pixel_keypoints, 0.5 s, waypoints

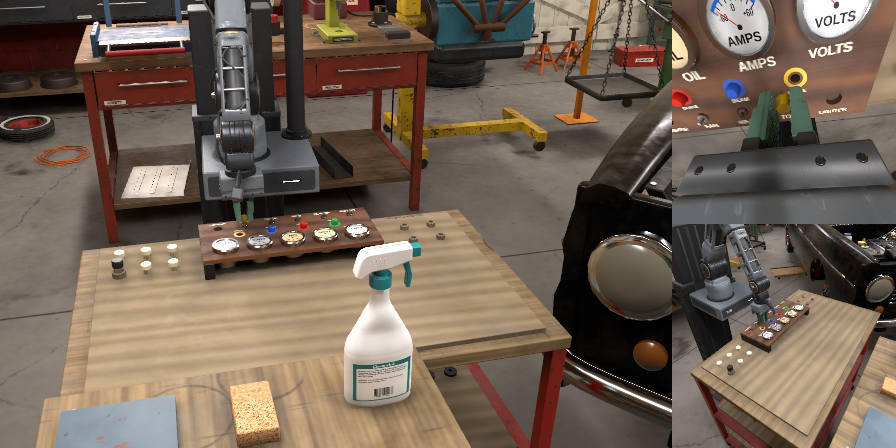R -213 -23 1673, 1 89 45, -97 11 -19, 15. Base. Camera 845, 0 -89 -45

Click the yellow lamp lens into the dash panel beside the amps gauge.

R399423502408492501396495502 B500500500
